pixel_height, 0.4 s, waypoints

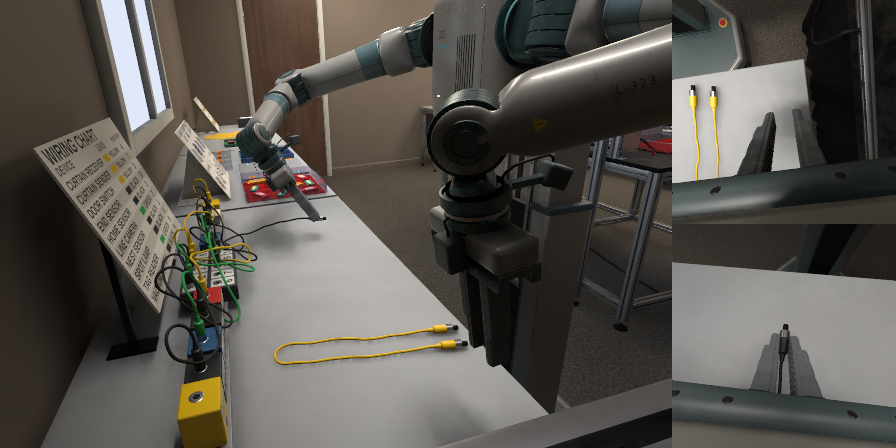R -83 382 1061, 52 85 9, 18 0 -98, 13. L 164 319 401, 16 99 5, 26 0 -96, 24. Base. Camera 447, -2 36 93, 100 6 0

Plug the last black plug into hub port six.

R284192172487497558487 L487344127 B500500500
